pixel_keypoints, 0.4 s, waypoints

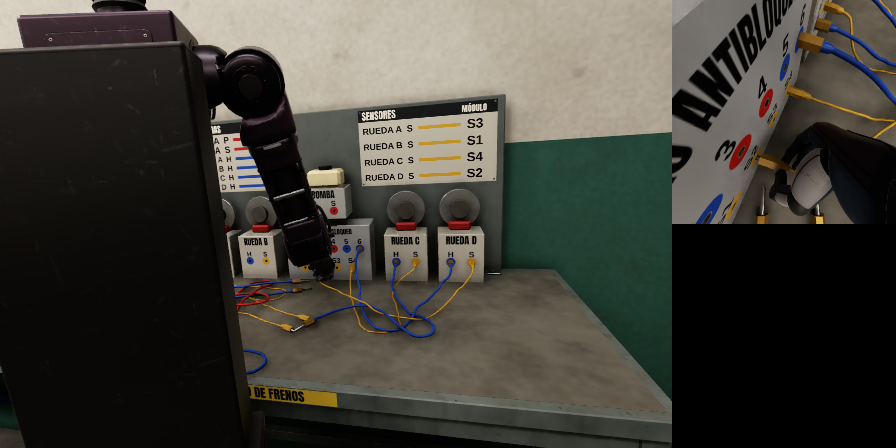R -56 151 1125, -37 62 69, 81 58 -9, 1, tips 15 29 91, 15 49 91, 6 36 62, -8 33 55, -18 33 50. Base. Camera 423, -7 -97 -22

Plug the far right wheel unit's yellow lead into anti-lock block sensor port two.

R495540500479572500482576500t501511494i502487494m500500495r500500496l501501497 B500500500
